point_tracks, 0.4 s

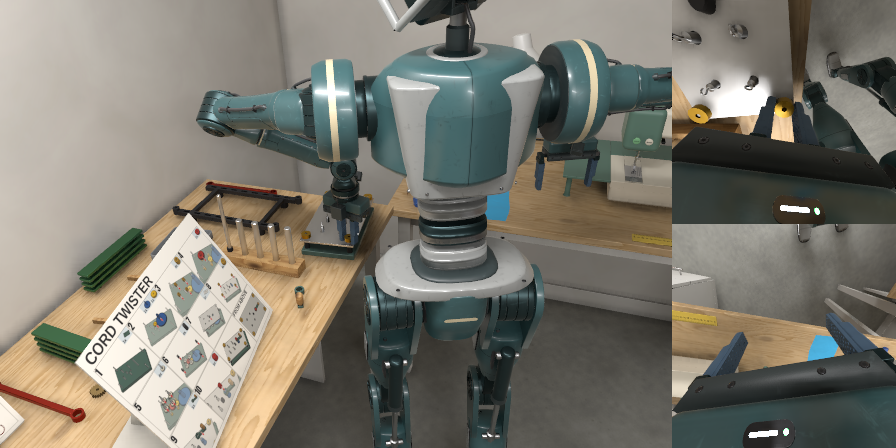R 557 -102 1360, 7 83 55, -100 8 2, 110. L 32 34 1408, 7 84 54, 82 26 -51, 24. Base. Camera 869, -7 -83 -55
0: (570.1, 136.7, 1.294)
1: (588.8, 179.5, 1.359)
2: (535.6, 183.6, 1.361)
10: (344.7, 195.4, 1.343)
11: (355.0, 238.6, 1.397)
12: (340.6, 233.8, 1.419)
base: (0.000, 0.000, 0.000)

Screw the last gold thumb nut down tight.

0: (570.1, 136.6, 1.294)
1: (588.8, 179.5, 1.359)
2: (535.6, 183.5, 1.361)
10: (344.8, 195.1, 1.344)
11: (357.5, 239.1, 1.394)
12: (338.2, 232.7, 1.424)
